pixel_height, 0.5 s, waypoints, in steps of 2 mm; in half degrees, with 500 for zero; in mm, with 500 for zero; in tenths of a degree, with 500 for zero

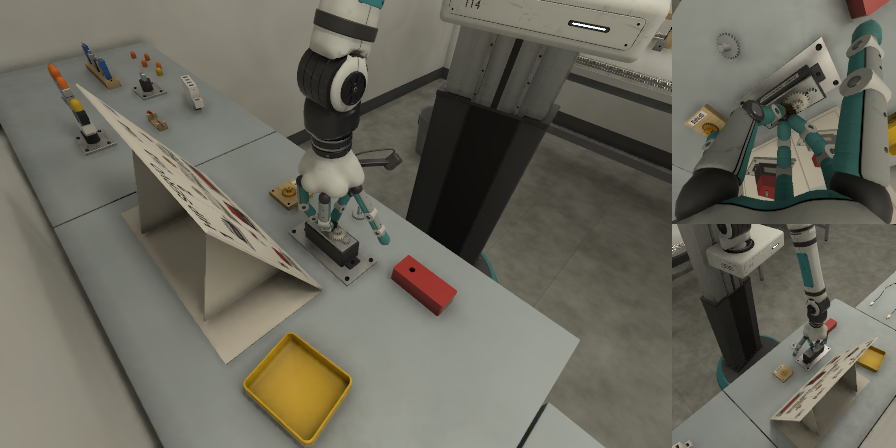R 1 436 427, 0 100 0, -73 0 -68, 9, tips 0 -11 146, 100 -32 140, 7 11 146, -7 11 146, -93 -31 143. Base. Camera 1334, 2 73 69, 100 -3 0

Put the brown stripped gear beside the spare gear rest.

R329215452500500500491t500508496i502499498m496494497r504495496l499499499 B500500500
